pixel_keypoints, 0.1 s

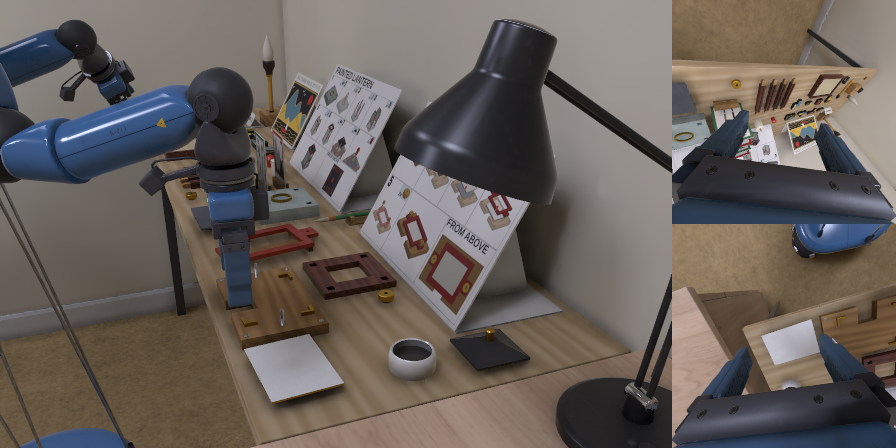R -126 67 846, 3 93 37, -23 -36 90, 94. L -456 -265 1501, 22 43 88, -42 -77 48, 94. Base. Camera 541, -3 -93 -37

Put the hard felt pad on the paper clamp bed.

R392443500 L269273500 B493545500
